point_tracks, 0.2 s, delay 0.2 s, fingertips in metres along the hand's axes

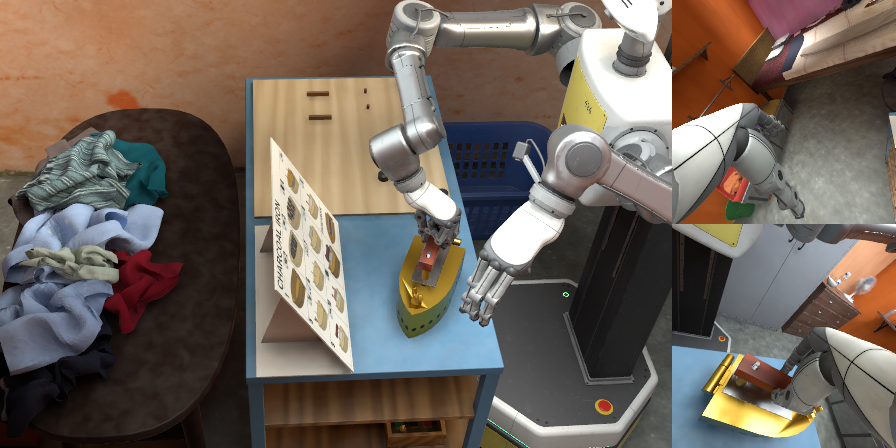R 204 33 1799, -4 73 68, 89 34 -31, 12, tips 15 30 134, 17 69 135, 7 48 68, -11 46 60. L 238 93 1302, -3 71 71, 72 -48 51, 104, tips 9 10 133, 25 -112 135, 7 -113 135, -11 -113 131. Base. Camera 1446, 3 -71 -71
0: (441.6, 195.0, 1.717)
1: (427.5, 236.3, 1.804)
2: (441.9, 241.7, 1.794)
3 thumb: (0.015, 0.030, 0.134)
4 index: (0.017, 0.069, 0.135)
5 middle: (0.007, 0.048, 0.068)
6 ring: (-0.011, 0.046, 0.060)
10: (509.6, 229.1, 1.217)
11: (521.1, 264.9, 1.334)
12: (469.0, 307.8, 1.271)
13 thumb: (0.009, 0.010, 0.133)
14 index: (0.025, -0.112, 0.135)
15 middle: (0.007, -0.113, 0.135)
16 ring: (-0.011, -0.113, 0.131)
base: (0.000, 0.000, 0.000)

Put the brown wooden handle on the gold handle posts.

0: (441.5, 194.7, 1.717)
1: (427.0, 235.9, 1.804)
2: (442.2, 241.7, 1.793)
3 thumb: (0.015, 0.029, 0.134)
4 index: (0.017, 0.070, 0.135)
10: (509.6, 228.9, 1.217)
11: (521.2, 264.8, 1.334)
12: (469.0, 307.7, 1.271)
